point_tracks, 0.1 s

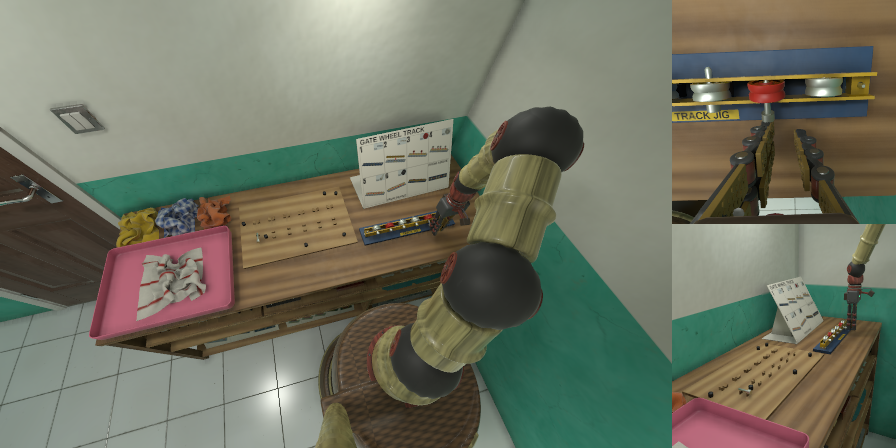R 410 15 1025, -1 53 85, 97 -21 14, 23. Base. Camera 932, 0 -52 -85
0: (448.4, 209.5, 0.923)
1: (432.2, 227.9, 1.022)
2: (441.9, 225.6, 1.028)
base: (0.000, 0.000, 0.000)

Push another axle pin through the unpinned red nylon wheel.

0: (448.6, 209.7, 0.922)
1: (432.3, 227.9, 1.022)
2: (442.1, 225.6, 1.027)
